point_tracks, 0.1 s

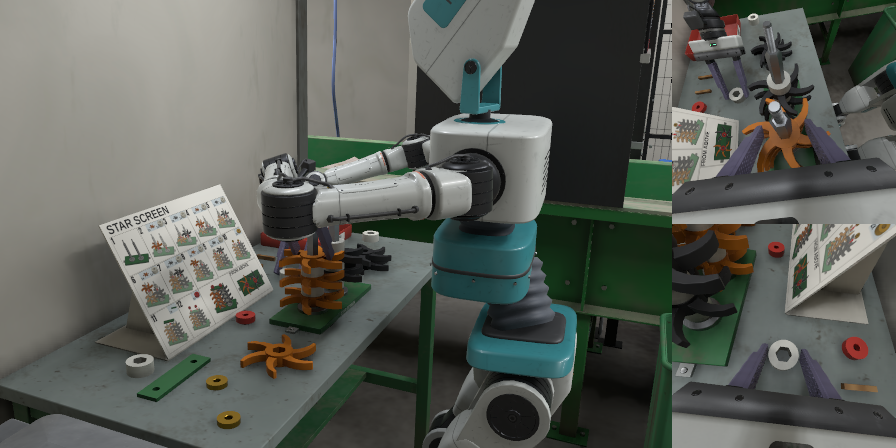R -125 129 1766, -27 93 -27, -89 -13 43, 59. L -54 61 1506, 23 65 73, 91 12 -39, 76. Base. Camera 630, 1 -96 -27
0: (300.9, 229.5, 1.798)
1: (301.2, 273.5, 1.749)
2: (275.7, 268.7, 1.783)
10: (297.2, 215.5, 1.419)
11: (330.6, 252.8, 1.487)
12: (292.8, 246.9, 1.525)
base: (0.000, 0.000, 0.000)

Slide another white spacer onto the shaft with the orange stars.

0: (300.8, 229.4, 1.798)
1: (296.1, 272.5, 1.755)
2: (280.5, 269.6, 1.776)
10: (297.4, 215.3, 1.419)
11: (330.7, 252.6, 1.487)
12: (292.9, 246.8, 1.525)
